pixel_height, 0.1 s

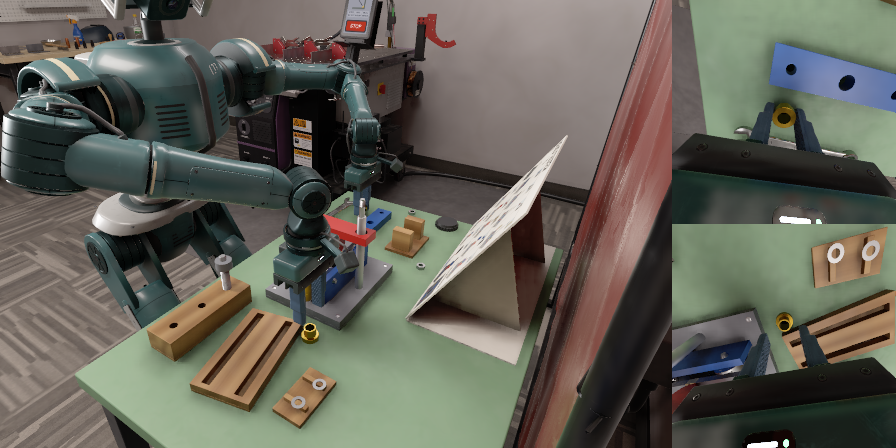R -39 456 535, 0 100 1, -54 1 -84, 42. L 73 503 989, 0 100 0, -54 0 -84, 29. Base. Camera 522, 1 49 87, 100 -1 0

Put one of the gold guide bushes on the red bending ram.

R308306067 L361203034500500500472 B500500500
